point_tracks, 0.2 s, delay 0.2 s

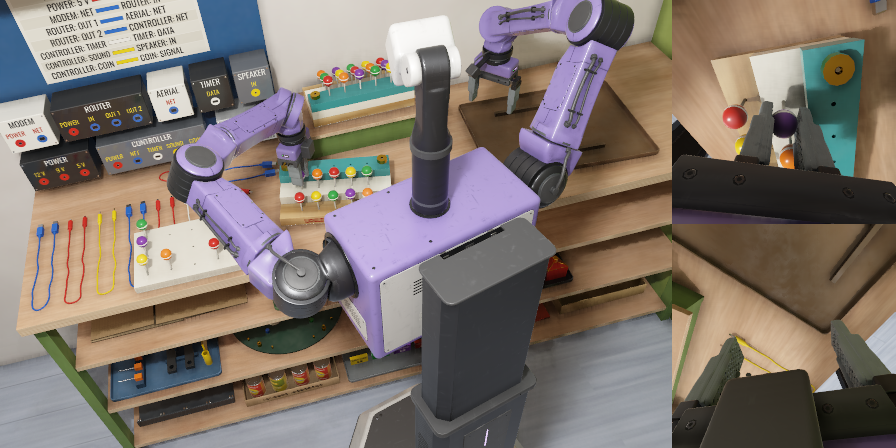R 390 -307 1594, 9 68 73, 80 39 -46, 94. L -89 -118 1580, 11 68 73, 34 -71 61, 24. Base. Camera 1159, -9 -68 -73
0: (495.6, 58.1, 1.507)
1: (470.7, 93.1, 1.621)
2: (512.2, 106.8, 1.568)
10: (291.5, 137.7, 1.493)
11: (302.4, 169.3, 1.594)
12: (295.7, 181.2, 1.567)
base: (0.000, 0.000, 0.000)

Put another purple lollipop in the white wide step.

0: (495.5, 58.1, 1.507)
1: (470.6, 93.1, 1.621)
2: (512.1, 106.8, 1.568)
10: (291.2, 137.1, 1.492)
11: (303.2, 166.9, 1.597)
12: (294.4, 182.7, 1.561)
